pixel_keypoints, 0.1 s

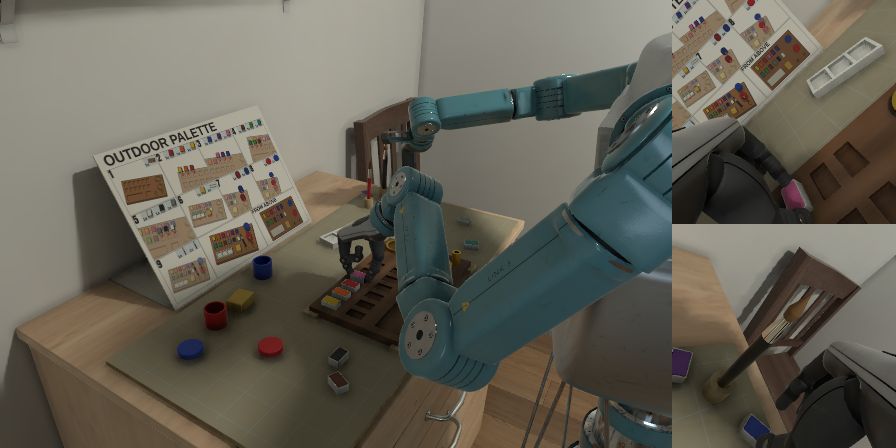R 186 -112 1316, 0 89 45, 4 -45 89, 16, tips 15 25 124, 15 69 126, 6 44 74. L 43 91 956, -1 89 46, 85 25 -47, 14, tips 16 -26 124, 15 -65 125, 6 -45 63. Base. Camera 554, 0 -89 -45

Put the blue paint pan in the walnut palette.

R573377506570446508570440503t500501500i500498500m500501500 L524486502527574504518570498t501490498i501509498m500500500
